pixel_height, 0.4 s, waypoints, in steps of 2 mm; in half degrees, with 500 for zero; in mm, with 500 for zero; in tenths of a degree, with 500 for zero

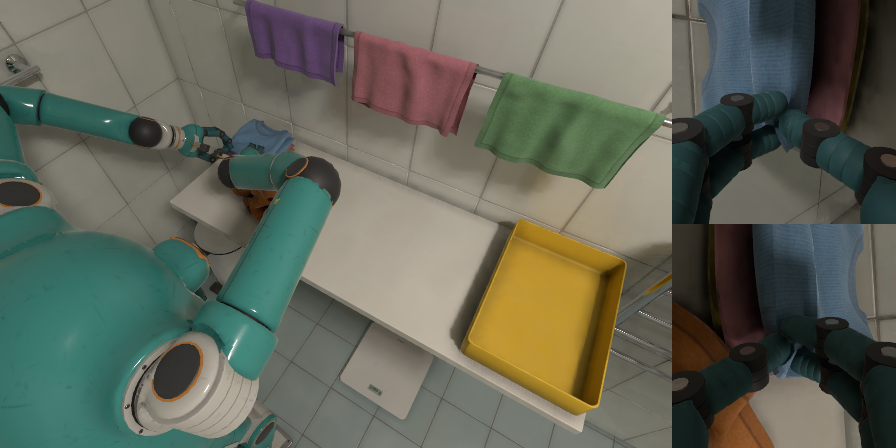R -245 736 795, -2 59 81, 37 -74 56, 0, tips 0 -5 143, 12 7 145, -12 10 146. L -337 734 850, 58 64 50, -36 75 -55, 0, tips 0 6 143, 12 -6 145, -12 -8 146. Base. Camera 1667, -2 79 61, 100 2 0

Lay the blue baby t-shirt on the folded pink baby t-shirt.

R254162460497500502500t500510495i500491496m500489495 L225149462497500501500t500490495i500509496m500511495 B500500500
